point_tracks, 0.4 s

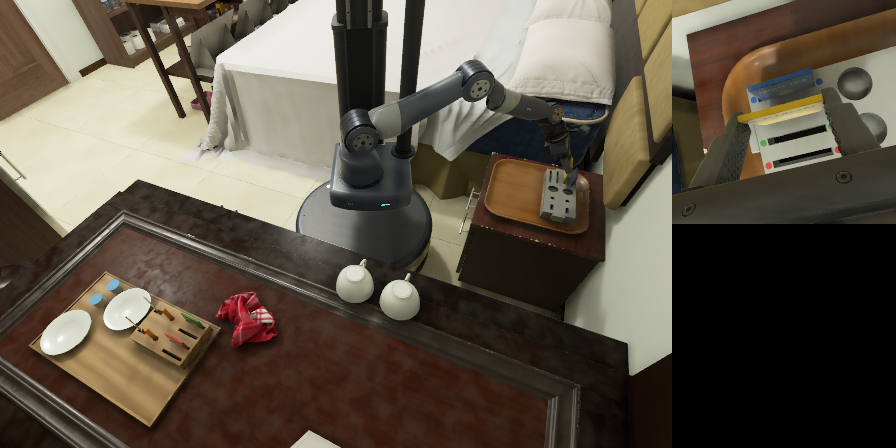R 843 -216 1275, 59 68 43, -40 71 -58, 59. Base. Camera 996, -8 -65 -75
0: (557.1, 137.2, 1.224)
1: (568.0, 156.7, 1.298)
2: (567.5, 170.1, 1.252)
base: (0.000, 0.000, 0.000)

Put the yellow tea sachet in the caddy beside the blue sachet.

0: (558.0, 138.4, 1.226)
1: (568.8, 158.1, 1.299)
2: (568.4, 170.8, 1.256)
